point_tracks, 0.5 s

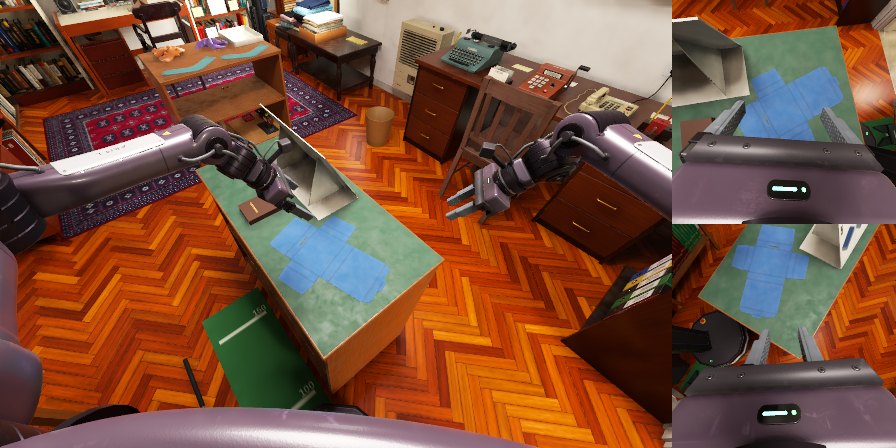R 287 -39 661, -54 38 75, 29 -75 59, 40. L -94 -63 708, 53 33 78, 40 71 -58, 110. Base. Camera 771, -1 -63 -78
0: (500.9, 182.9, 0.571)
1: (451.4, 216.1, 0.643)
2: (452.2, 198.5, 0.679)
10: (265.7, 178.0, 0.615)
11: (307.5, 216.4, 0.671)
12: (291.7, 183.7, 0.746)
base: (0.000, 0.000, 0.000)

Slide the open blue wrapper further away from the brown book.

0: (491.9, 197.1, 0.604)
1: (445.8, 227.2, 0.676)
2: (446.9, 209.9, 0.712)
10: (269.4, 191.4, 0.648)
11: (308.9, 227.0, 0.703)
12: (293.6, 194.6, 0.778)
